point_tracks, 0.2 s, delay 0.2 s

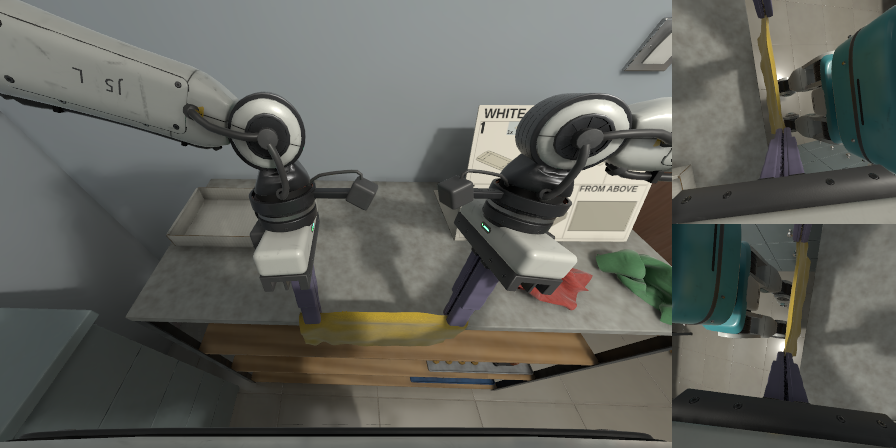R 179 135 344, -11 85 52, 3 -52 85, 2. L -36 133 347, 10 84 53, -2 53 -85, 2. Base. Head 0 49. Camera 1354, 0 -66 -75
0: (492.4, 250.2, 0.282)
1: (458.1, 319.8, 0.335)
2: (451.9, 306.9, 0.354)
10: (296.2, 248.4, 0.284)
11: (310.4, 317.6, 0.337)
12: (312.0, 305.1, 0.356)
base: (0.000, 0.000, 0.000)
head: (0.000, 0.848)

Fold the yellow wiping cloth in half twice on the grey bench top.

0: (478.6, 248.0, 0.309)
1: (449.3, 313.4, 0.361)
2: (443.2, 300.3, 0.382)
10: (299.9, 246.2, 0.312)
11: (312.5, 309.9, 0.366)
12: (313.7, 299.7, 0.383)
head: (0.003, 0.847)
